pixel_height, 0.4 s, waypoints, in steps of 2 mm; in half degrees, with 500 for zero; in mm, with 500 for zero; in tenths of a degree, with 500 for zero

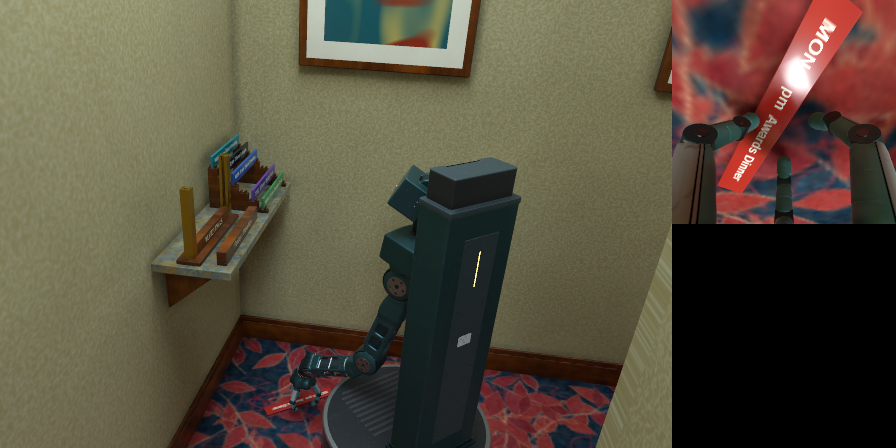R -59 1508 1608, 0 100 0, 45 0 -89, 67, tips 0 -42 153, 36 21 152, -36 21 152. Base. Camera 1529, 2 42 91, 100 -5 0

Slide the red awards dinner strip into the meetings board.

R301401009500500500501t500499500i501500500m501500500 B500500500
